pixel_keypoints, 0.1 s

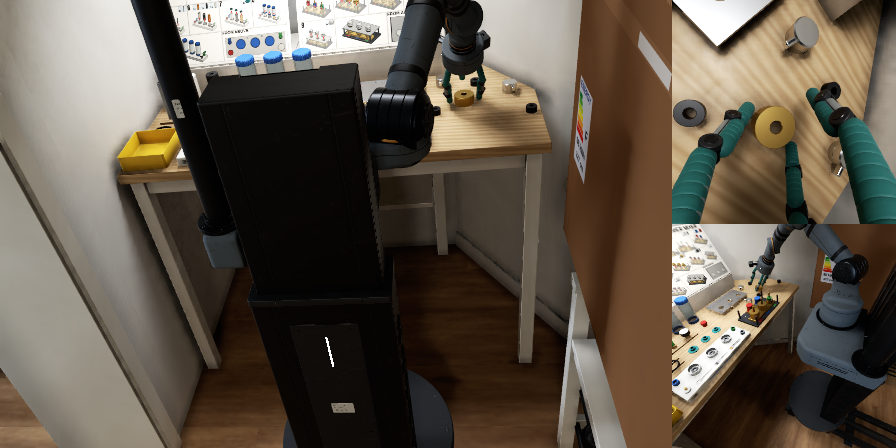R 341 -359 1678, 20 35 91, -1 -93 36, 74. Base. Camera 1632, -15 -78 -60

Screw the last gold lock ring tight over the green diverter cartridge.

R625252505629320495622282504
